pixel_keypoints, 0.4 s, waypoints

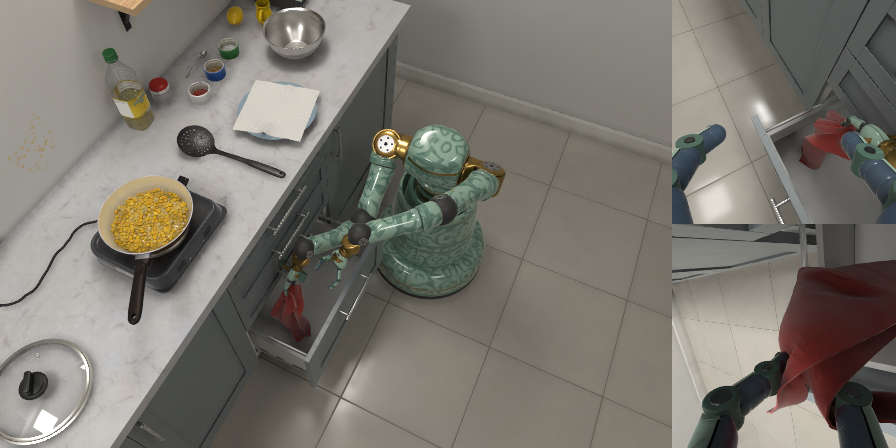R -160 226 1802, -35 86 38, 43 -21 87, 0, tips 0 0 96, 0 7 99. L -34 153 1582, -58 71 40, -54 -70 47, 59, tips 0 35 96, 0 -35 97. Camera 2193, -3 -54 -84

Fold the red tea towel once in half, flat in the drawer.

R455569490440619481444617482t500519486i500467475 L512535500479561501495596499t500500500i500500500
